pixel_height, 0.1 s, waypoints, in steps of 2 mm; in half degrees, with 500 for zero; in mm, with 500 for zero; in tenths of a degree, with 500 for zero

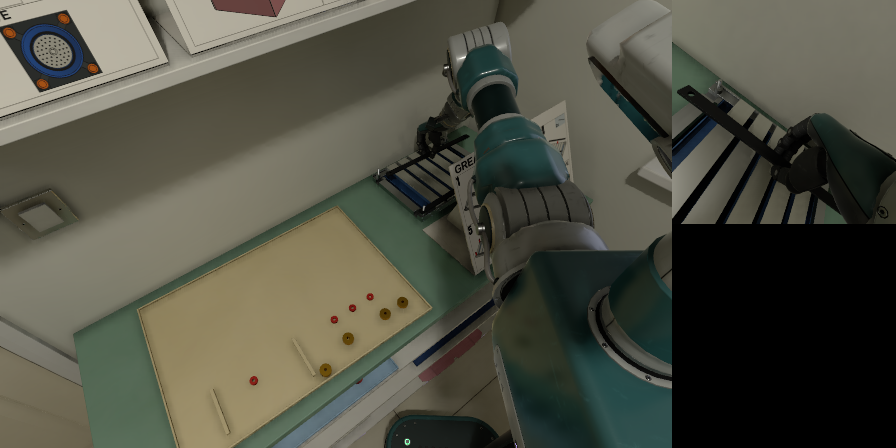R 241 720 893, 8 99 -10, -57 12 81, 10, tips 16 31 124, 23 57 125, 6 56 125, -10 43 56, -22 41 51. Base. Camera 1649, -5 76 65, 100 7 0

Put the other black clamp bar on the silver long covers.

R435157464486500492490t501522492i498491496m500489494r500499500l501499500 B500500500
